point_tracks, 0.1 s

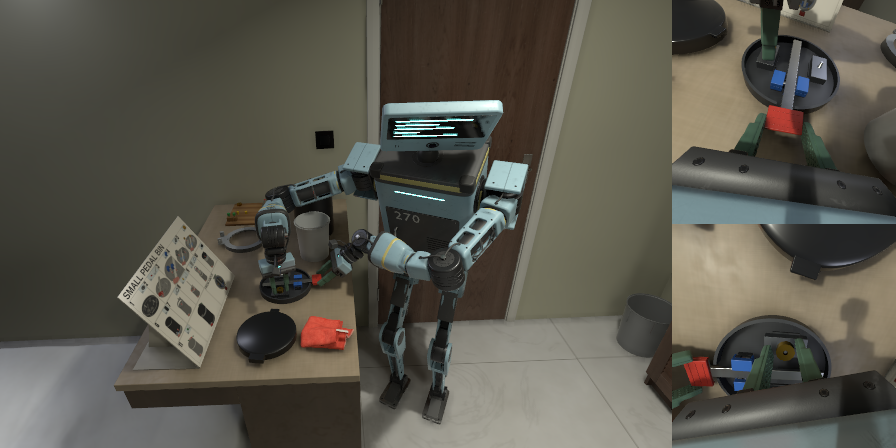R -189 220 1340, 4 87 50, -93 22 -31, 31. L -54 190 1398, -73 63 27, -10 -49 87, 49. Base. Camera 1773, -5 -87 -50
0: (275.3, 258.6, 1.280)
1: (286.6, 285.5, 1.348)
2: (272.0, 289.6, 1.332)
10: (344.7, 256.1, 1.366)
11: (319.1, 270.7, 1.428)
12: (320.4, 282.5, 1.369)
base: (0.000, 0.000, 0.000)

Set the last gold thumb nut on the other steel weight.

0: (274.3, 252.2, 1.269)
1: (285.7, 279.6, 1.337)
2: (271.0, 283.7, 1.320)
10: (344.6, 255.9, 1.367)
11: (319.0, 271.4, 1.424)
12: (320.2, 281.6, 1.373)
